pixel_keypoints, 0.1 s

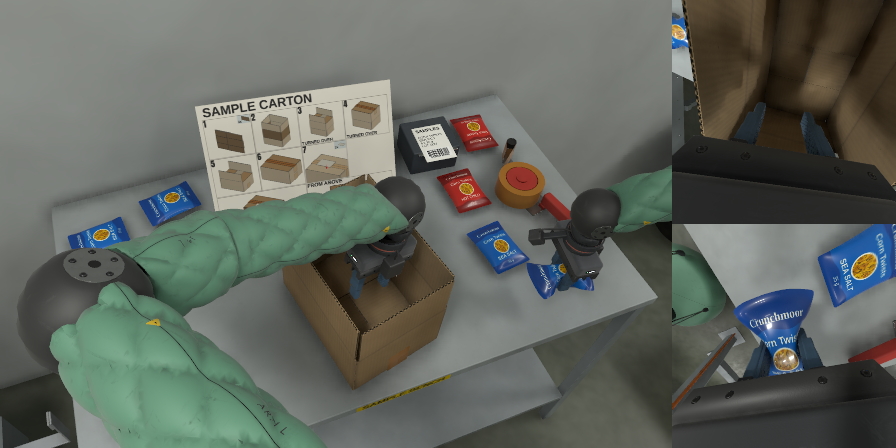R 449 105 1201, -1 59 81, -19 -79 58, 34. L 60 109 1068, -16 66 73, 84 -30 45, 51. Base. Camera 1110, 2 -60 -80

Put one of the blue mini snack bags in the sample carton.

R740523494724590496715559493 L547520493548575494516595493 B500500500
